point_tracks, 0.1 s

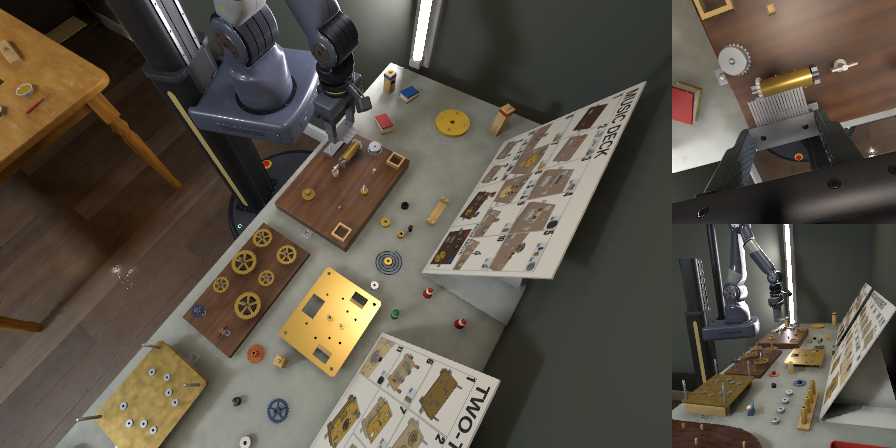R 13 -225 783, 8 42 90, -59 75 -30, 59. Base. Camera 720, -8 -42 -90
0: (336.6, 86.5, 0.675)
1: (350.2, 115.8, 0.795)
2: (330.6, 138.3, 0.771)
base: (0.000, 0.000, 0.000)

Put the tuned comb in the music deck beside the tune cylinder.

0: (328.7, 90.9, 0.689)
1: (341.8, 120.3, 0.808)
2: (324.4, 140.1, 0.787)
